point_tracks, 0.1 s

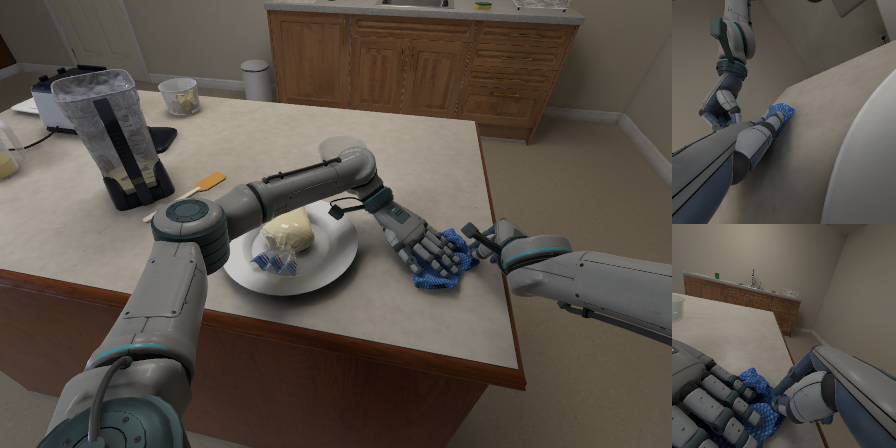R 264 52 657, -25 39 89, 62 -64 45, 0, tips 16 42 124, 22 55 121, 6 38 87, -8 31 78, -18 33 70. L 145 86 714, 19 82 54, -73 -25 64, 27, tips 56 -104 74, 27 -141 91, 4 -150 97, -18 -143 91, -39 -121 81. Camera 1419, 0 -74 -68
0: (520.2, 226.3, 0.550)
1: (472.1, 253.8, 0.653)
2: (476.8, 246.7, 0.662)
3: (0.016, 0.042, 0.124)
4: (0.022, 0.055, 0.121)
5: (0.006, 0.038, 0.087)
6: (-0.008, 0.031, 0.078)
7: (-0.018, 0.033, 0.070)
10: (400.2, 216.5, 0.649)
11: (396.0, 261.4, 0.729)
12: (415.5, 268.7, 0.699)
13: (0.056, -0.104, 0.074)
14: (0.027, -0.141, 0.091)
15: (0.004, -0.150, 0.097)
16: (-0.018, -0.143, 0.091)
17: (-0.039, -0.121, 0.081)

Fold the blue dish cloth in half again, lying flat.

0: (519.6, 228.4, 0.554)
1: (471.9, 255.4, 0.656)
2: (476.5, 248.3, 0.665)
3: (0.015, 0.048, 0.122)
5: (0.006, 0.037, 0.086)
10: (400.6, 217.1, 0.650)
11: (396.1, 261.8, 0.730)
12: (414.9, 269.0, 0.701)
15: (0.005, -0.146, 0.101)
16: (-0.019, -0.142, 0.092)
17: (-0.040, -0.120, 0.081)
